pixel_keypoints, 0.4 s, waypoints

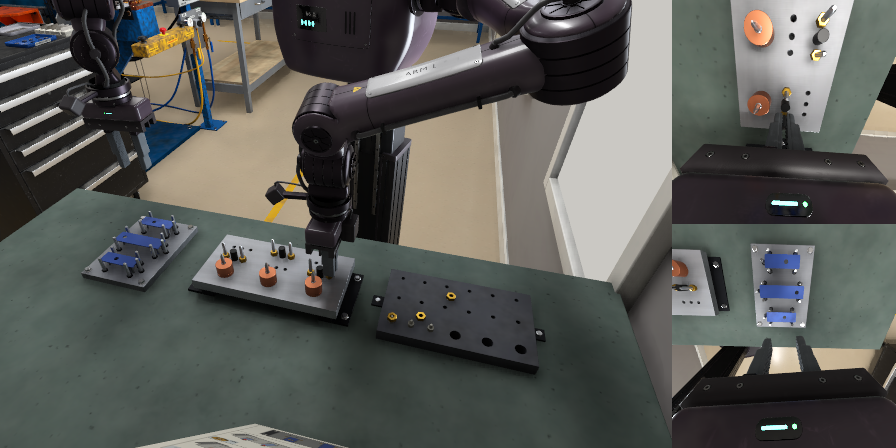R -389 -121 789, 0 79 61, -99 -10 13, 34. L -10 75 720, 0 79 61, 27 -59 76, 5. Base. Camera 571, 0 -79 -61

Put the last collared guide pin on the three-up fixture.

R278315500312406500286403500 L493485504495560501492571506 B500500500
